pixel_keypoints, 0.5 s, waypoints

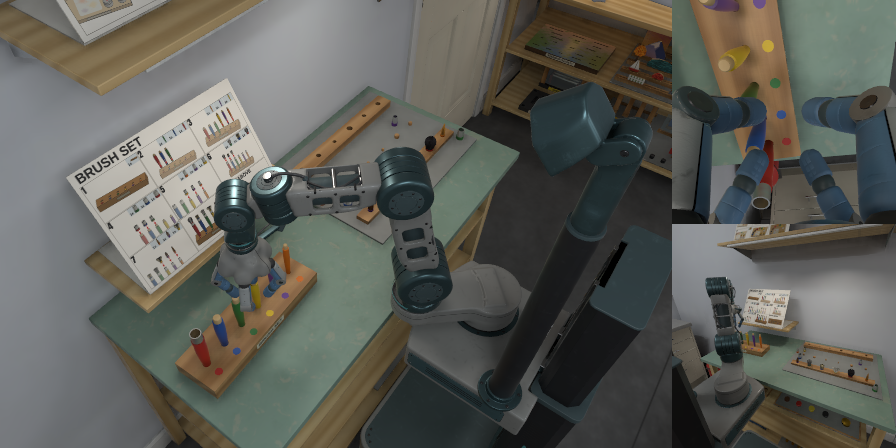R -176 139 1150, -1 65 76, 2 76 -65, 47, tips 0 -33 157, 33 0 157, 0 33 157, -33 0 157. Base. Camera 1184, 0 -65 -76

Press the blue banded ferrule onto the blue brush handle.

R471467604478506592469535601t500500500i500500500m500501500r499500500
